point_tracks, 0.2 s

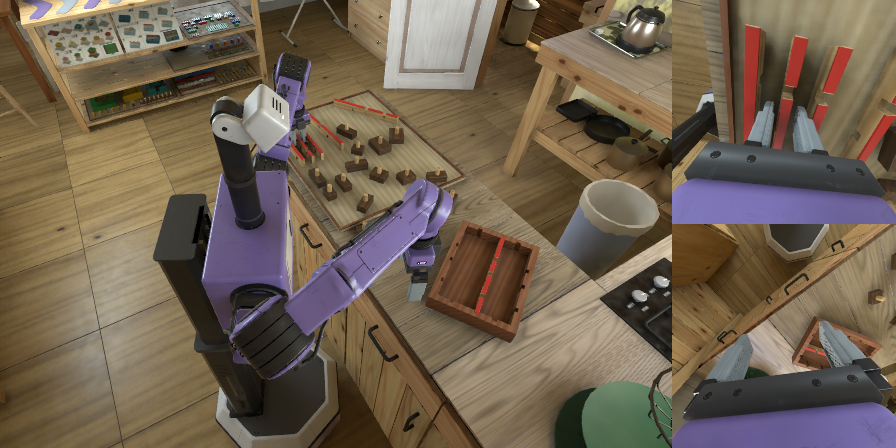R 155 106 877, 1 66 75, -6 -75 66, 94. L -150 -336 1665, 0 66 75, 87 -37 32, 30. Base. Camera 1067, 0 -66 -75
0: (416.8, 237.2, 0.787)
1: (413.8, 296.8, 0.840)
2: (404.0, 251.8, 0.915)
10: (295.2, 113.1, 1.574)
11: (303.0, 137.0, 1.673)
12: (291.8, 140.8, 1.657)
base: (0.000, 0.000, 0.000)

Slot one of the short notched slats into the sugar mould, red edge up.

0: (416.8, 237.1, 0.787)
1: (413.8, 296.7, 0.840)
2: (404.0, 251.7, 0.915)
10: (295.1, 113.3, 1.574)
11: (299.6, 138.3, 1.668)
12: (295.1, 139.8, 1.661)
